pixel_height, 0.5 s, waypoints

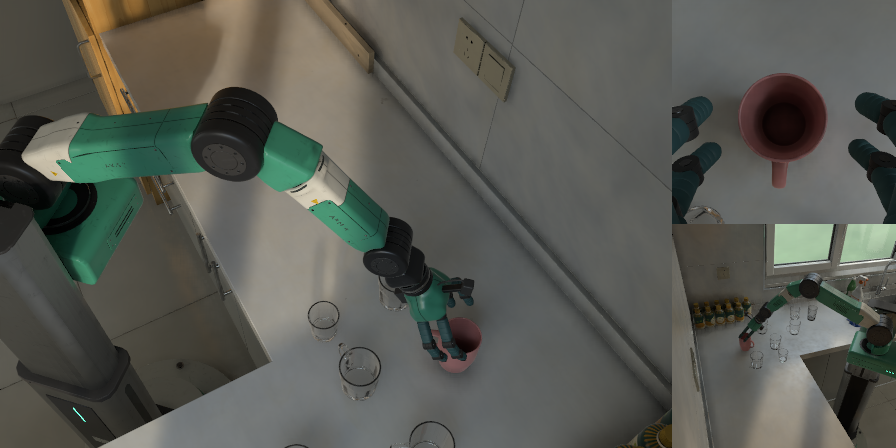R 213 1072 551, 53 84 -13, -23 0 -97, 95, tips 18 -55 146, 18 56 147, -18 56 147, -18 -56 147. Camera 1203, 0 81 59, 100 0 0

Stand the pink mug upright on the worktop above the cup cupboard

R457337089500500500478t500512500i500487500m500487500r500513500
